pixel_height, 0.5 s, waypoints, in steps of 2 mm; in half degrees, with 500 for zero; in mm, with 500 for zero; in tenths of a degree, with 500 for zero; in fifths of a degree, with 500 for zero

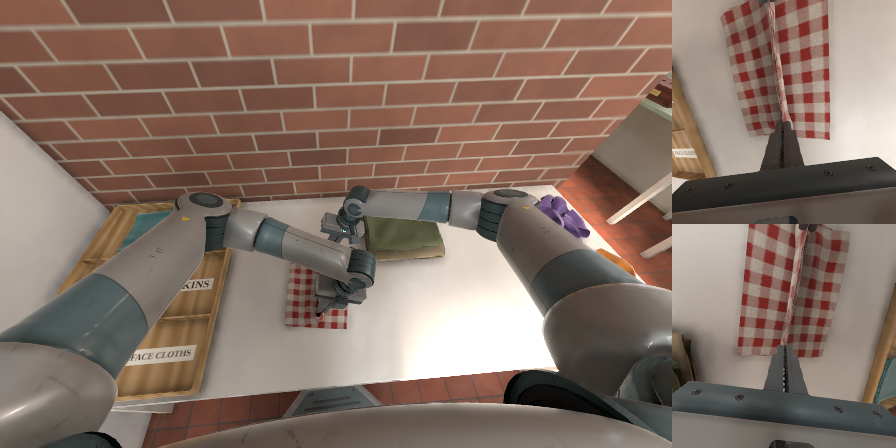R -30 722 468, -35 94 -1, -94 -35 2, 3. L -40 722 265, -35 94 1, 94 35 -2, 3. Base. Head -7 51. Camera 1581, 0 78 63, 100 0 0

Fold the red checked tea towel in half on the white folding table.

R327249429501500501499 L323307429499500501502 B500500500
